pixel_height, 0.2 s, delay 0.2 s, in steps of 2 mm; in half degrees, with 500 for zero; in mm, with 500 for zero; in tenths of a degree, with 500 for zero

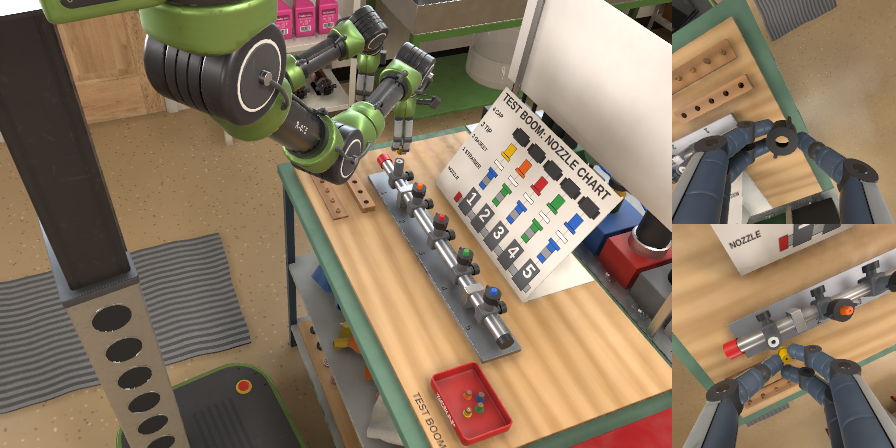R 176 869 1145, 1 99 -16, 4 -16 -99, 0, tips 0 -9 145, 12 12 148, -12 3 144. L 104 860 1341, 0 100 0, 19 0 98, 22, tips 0 20 144, 12 -20 146, -12 -19 146. Base. Camera 1904, 2 70 71, 100 -3 0

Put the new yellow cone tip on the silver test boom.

R399143517501500500500t500508497i500488495m500499500 L365095522500500500485t500477489i500520492m500522490 B500500500
